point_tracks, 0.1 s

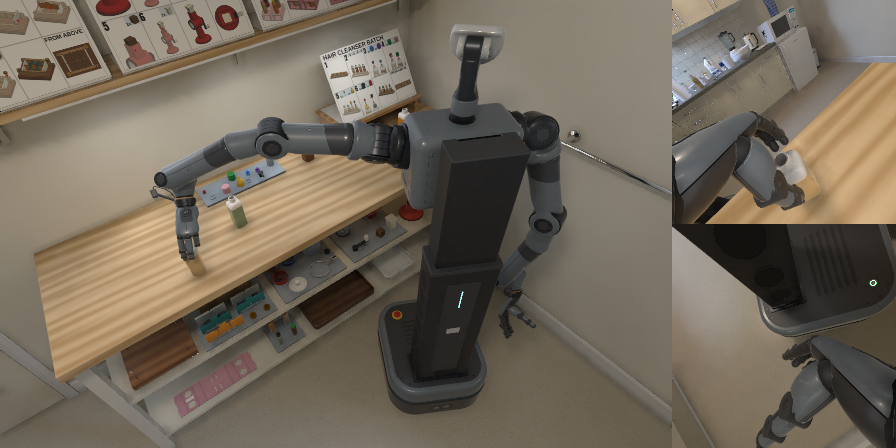R 711 409 1544, 50 84 -23, -48 49 73, 96, tips 17 -13 122, 29 106 123, 6 107 125, -18 107 121. L -475 75 1277, -9 74 66, -30 -65 69, 64, tips 17 -6 124, 27 -87 125, 6 -87 124, -13 -40 66. Base. Camera 1896, -8 -71 -70
0: (500.3, 301.3, 1.572)
1: (531.2, 324.1, 1.502)
2: (506.7, 332.9, 1.586)
3: (0.017, -0.013, 0.122)
4: (0.029, 0.106, 0.123)
5: (0.006, 0.107, 0.125)
6: (-0.018, 0.107, 0.121)
10: (180.3, 218.1, 1.198)
11: (185.9, 237.4, 1.306)
12: (187.1, 255.7, 1.248)
13: (0.017, -0.006, 0.124)
14: (0.027, -0.087, 0.125)
15: (0.006, -0.087, 0.124)
16: (-0.013, -0.040, 0.066)
base: (0.000, 0.000, 0.000)

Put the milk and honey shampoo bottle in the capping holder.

0: (500.4, 301.4, 1.572)
1: (531.3, 324.2, 1.501)
2: (506.8, 333.0, 1.586)
10: (182.7, 222.5, 1.211)
11: (188.0, 241.2, 1.319)
12: (189.3, 259.4, 1.261)
13: (0.017, -0.005, 0.124)
15: (0.006, -0.087, 0.125)
16: (-0.013, -0.041, 0.066)
base: (0.000, 0.000, 0.001)
